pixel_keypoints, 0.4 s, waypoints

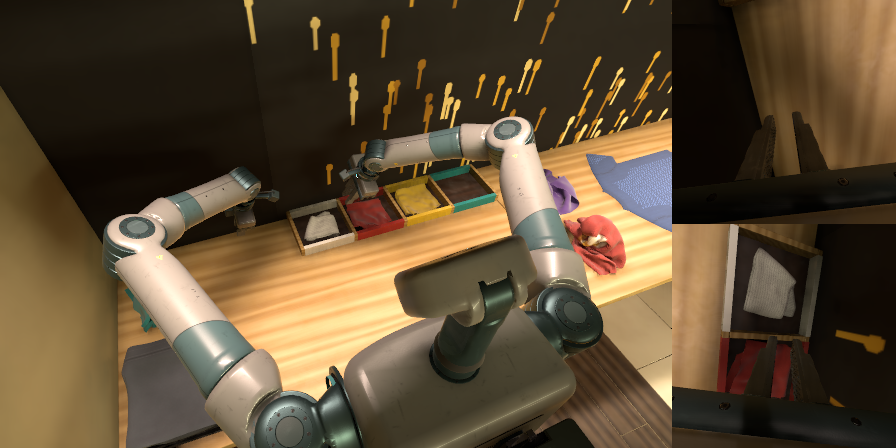R 39 -88 1367, -29 38 88, -30 -91 29, 19. L -291 11 1264, -23 42 88, 31 89 -34, 24. Base. Camera 1097, -1 -68 -73

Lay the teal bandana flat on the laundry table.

R523433500 L355516468351558456349539460 B500500500
